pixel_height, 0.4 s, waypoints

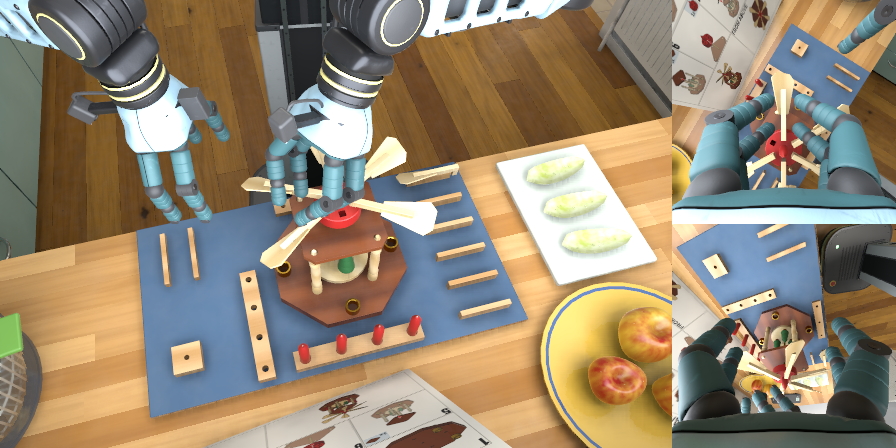R -165 495 366, 18 98 -1, 7 0 100, 99, tips 19 -58 131, 19 58 131, -19 58 131, -19 -58 131. L -38 484 317, -34 87 -35, -71 1 70, 20, tips 19 18 131, 19 -18 131, -19 -18 131, -19 18 131. Base. Camera 738, 0 86 51, 100 0 0

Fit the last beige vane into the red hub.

R198170243500500500499t500500500i500499500m500500500r500501500 L396123256501532498499t500500500i500500500m500500500r500500500
